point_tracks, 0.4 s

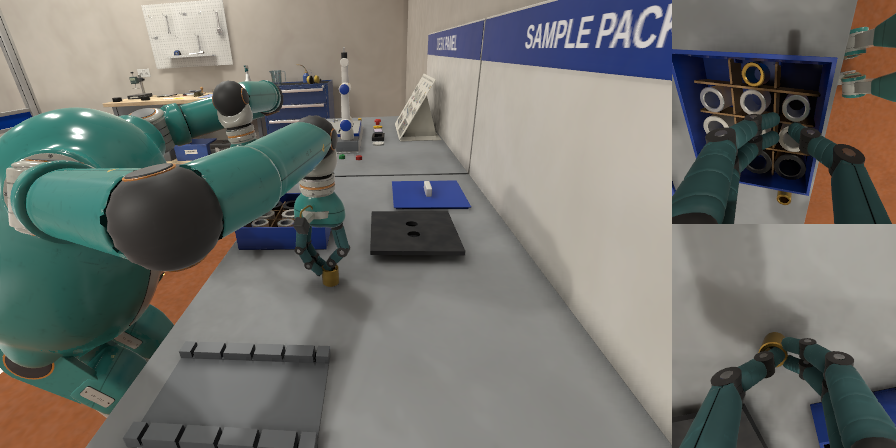R -23 77 666, 5 90 43, -95 -9 29, 0, tips 0 -7 145, 12 6 145, -12 5 146. L -175 -53 845, 19 89 42, -98 14 15, 9, tips 0 13 145, 12 -13 146, -12 -12 146. Base. Camera 1247, -5 -90 -43
0: (318.1, 204.9, 0.613)
1: (327.9, 265.0, 0.663)
2: (317.7, 263.7, 0.668)
3: (0.000, -0.007, 0.145)
4: (0.012, 0.006, 0.145)
5: (-0.012, 0.005, 0.146)
10: (246.0, 151.2, 0.794)
11: (255.3, 201.5, 0.847)
12: (266.8, 199.7, 0.842)
13: (0.000, 0.013, 0.145)
14: (0.012, -0.013, 0.146)
15: (-0.012, -0.012, 0.146)
base: (0.000, 0.000, 0.000)

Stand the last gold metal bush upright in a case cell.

0: (313.1, 170.6, 0.607)
1: (323.6, 233.8, 0.656)
2: (313.1, 232.8, 0.662)
3: (0.000, 0.015, 0.132)
4: (0.012, -0.012, 0.136)
5: (-0.012, -0.013, 0.136)
10: (259.7, 139.2, 0.862)
11: (264.5, 186.8, 0.914)
12: (276.5, 185.1, 0.912)
13: (0.000, 0.014, 0.145)
14: (0.012, -0.014, 0.146)
15: (-0.012, -0.013, 0.146)
